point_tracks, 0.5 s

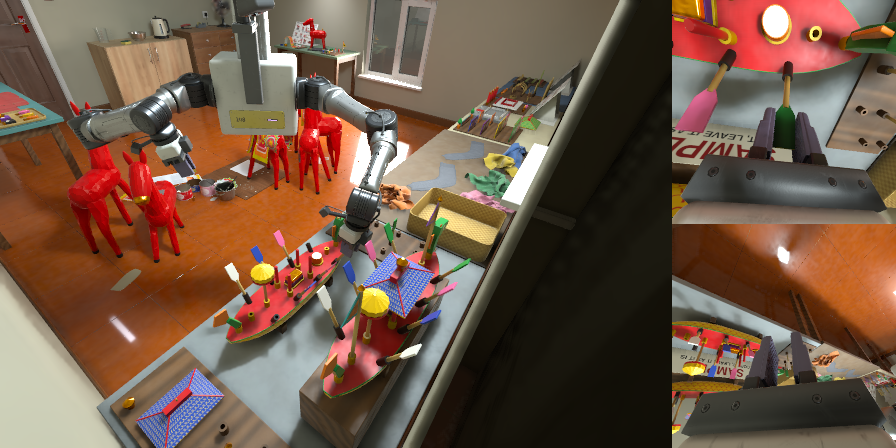R -440 -161 940, 19 67 71, -20 -69 70, 20. L 41 73 946, -17 72 68, 59 -48 65, 23. Base. Camera 1552, 4 -79 -62
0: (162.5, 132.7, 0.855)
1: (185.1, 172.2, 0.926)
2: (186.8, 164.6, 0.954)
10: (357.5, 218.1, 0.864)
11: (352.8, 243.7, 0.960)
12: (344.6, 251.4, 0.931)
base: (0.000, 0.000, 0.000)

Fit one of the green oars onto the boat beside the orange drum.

0: (162.7, 132.8, 0.855)
1: (185.3, 172.3, 0.927)
2: (187.1, 164.6, 0.955)
10: (357.9, 221.2, 0.869)
11: (350.2, 247.6, 0.959)
12: (346.3, 251.4, 0.945)
